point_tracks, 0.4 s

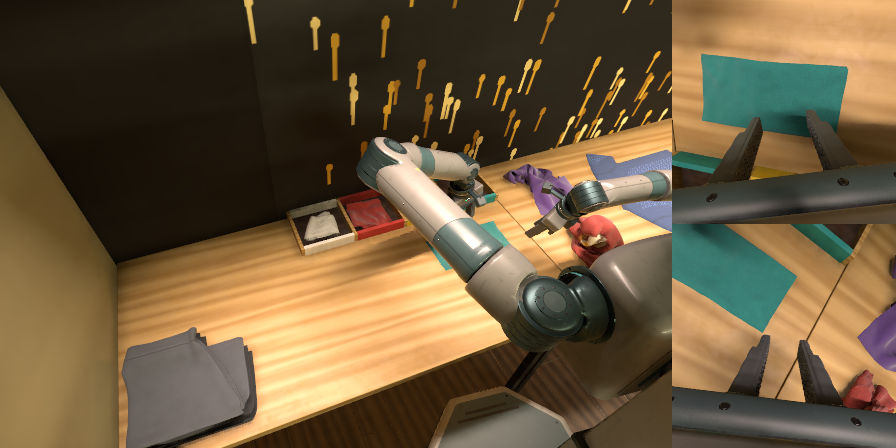R 631 16 1331, -10 34 94, 73 -62 30, 38. L 402 11 1352, 19 64 74, -82 52 -24, 60. Base. Camera 1097, -1 -68 -73
0: (555.8, 214.7, 1.219)
1: (528.1, 233.7, 1.322)
2: (538.7, 222.5, 1.340)
10: (460.5, 201.2, 1.264)
11: (450.1, 233.0, 1.343)
12: (468.6, 220.1, 1.362)
base: (0.000, 0.000, 0.000)

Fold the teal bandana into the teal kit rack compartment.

0: (556.5, 211.8, 1.222)
1: (527.4, 231.5, 1.323)
2: (540.5, 223.8, 1.340)
10: (471.3, 195.8, 1.320)
11: (454.6, 226.5, 1.394)
12: (475.1, 219.7, 1.412)
